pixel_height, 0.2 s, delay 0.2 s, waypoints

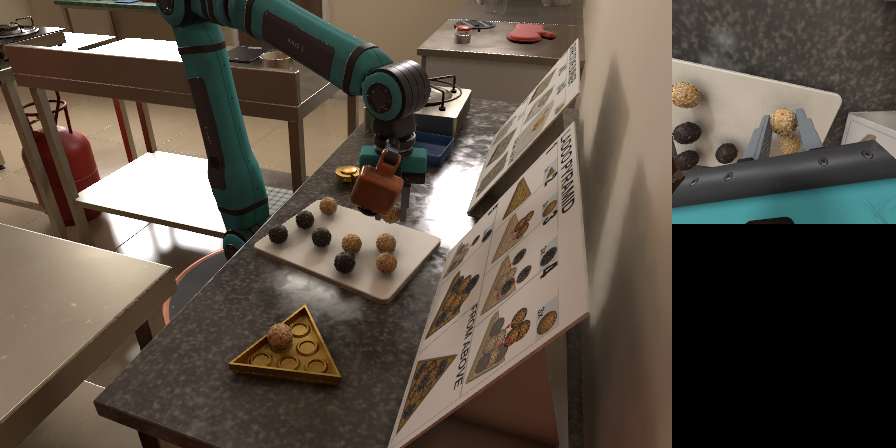R 91 472 792, 0 100 0, 99 0 -16, 34. Camera 528, -1 53 85, 100 2 0

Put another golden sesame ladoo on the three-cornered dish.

R381212086500500500497
